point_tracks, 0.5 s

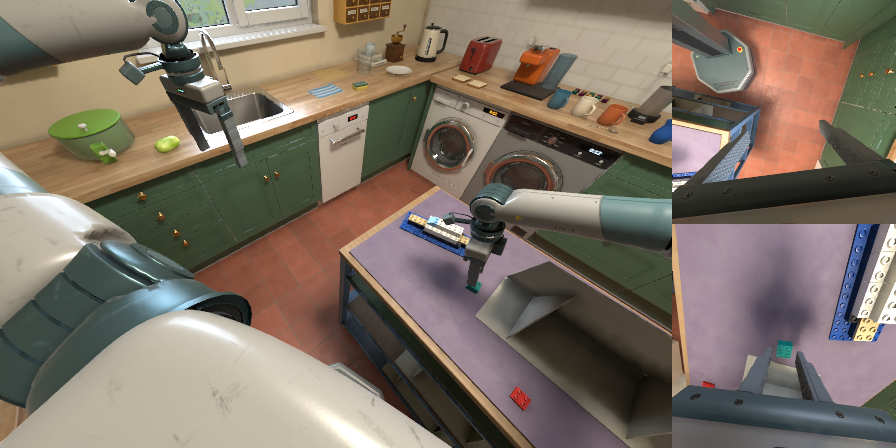R 406 149 653, 24 75 61, 65 -59 48, 43. L -289 -180 566, 0 63 77, -86 -39 32, 128. Base. Camera 1530, 0 -63 -78
0: (481.0, 245.7, 0.580)
1: (470.4, 282.0, 0.638)
2: (477.9, 266.7, 0.669)
10: (198.2, 102.0, 0.473)
11: (201.2, 143.7, 0.590)
12: (242.0, 160.8, 0.542)
base: (0.000, 0.000, 0.000)

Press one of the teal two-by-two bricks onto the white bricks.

0: (480.5, 253.5, 0.597)
1: (470.4, 288.2, 0.655)
2: (477.5, 272.9, 0.686)
10: (198.3, 102.0, 0.473)
11: (201.2, 143.7, 0.590)
12: (242.0, 160.8, 0.542)
